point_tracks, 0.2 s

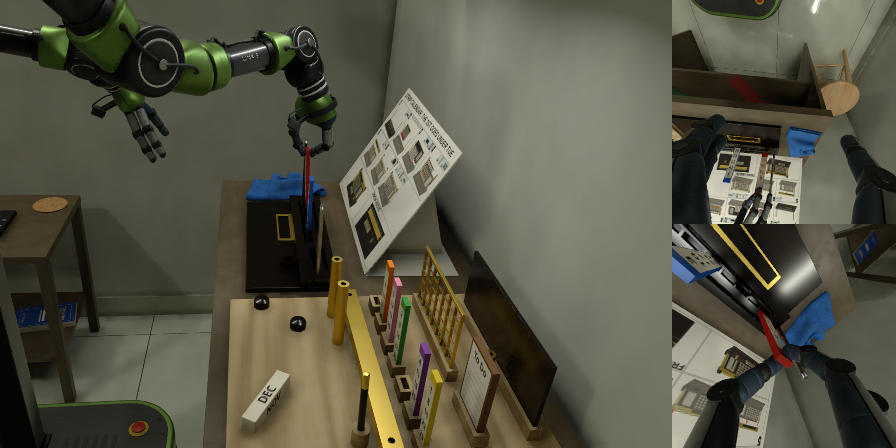R -58 -164 1246, -16 61 77, -84 -49 21, 14, tips 0 -8 145, 12 7 146, -12 38 147. L -384 -180 1239, 41 77 49, -15 -48 87, 126, tips 0 72 146, 12 -71 147, -12 -71 147. Base. Camera 1423, 7 -87 -48
0: (315.8, 105.6, 1.153)
1: (314.9, 151.5, 1.242)
2: (302.0, 144.3, 1.249)
3: (0.000, -0.008, 0.145)
4: (0.012, 0.007, 0.146)
5: (-0.012, 0.038, 0.147)
10: (126.2, 91.4, 1.180)
11: (162.6, 128.8, 1.302)
12: (154.4, 152.5, 1.176)
13: (0.000, 0.072, 0.146)
14: (0.012, -0.071, 0.147)
15: (-0.012, -0.071, 0.147)
base: (0.000, 0.000, 0.000)

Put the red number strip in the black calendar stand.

0: (317.3, 107.8, 1.157)
1: (312.5, 152.1, 1.247)
2: (304.6, 147.8, 1.251)
3: (0.000, -0.002, 0.142)
4: (0.012, 0.002, 0.141)
10: (126.4, 91.4, 1.180)
11: (162.7, 128.8, 1.302)
12: (154.5, 152.6, 1.176)
13: (0.000, 0.072, 0.145)
14: (0.012, -0.070, 0.147)
